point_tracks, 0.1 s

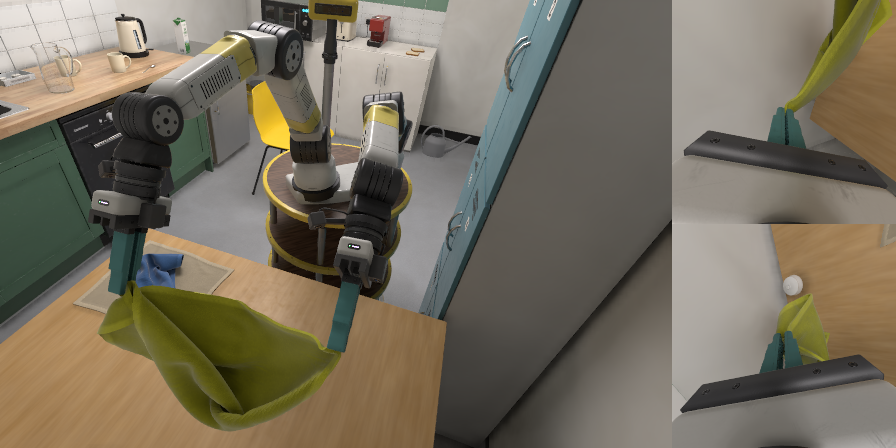R -337 95 556, -20 98 8, 23 -3 97, 6. L 3 171 511, -25 91 -32, 16 37 92, 2. Camera 873, 8 -78 -62
0: (133.3, 208.7, 0.547)
1: (114.3, 285.0, 0.543)
2: (127.9, 281.7, 0.568)
10: (355.7, 262.4, 0.550)
11: (337.9, 341.5, 0.521)
12: (335.6, 340.6, 0.501)

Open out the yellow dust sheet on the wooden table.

0: (131.9, 208.2, 0.544)
1: (112.5, 284.9, 0.539)
2: (125.3, 282.1, 0.563)
10: (355.9, 263.3, 0.547)
11: (338.0, 342.9, 0.517)
12: (336.0, 342.0, 0.498)
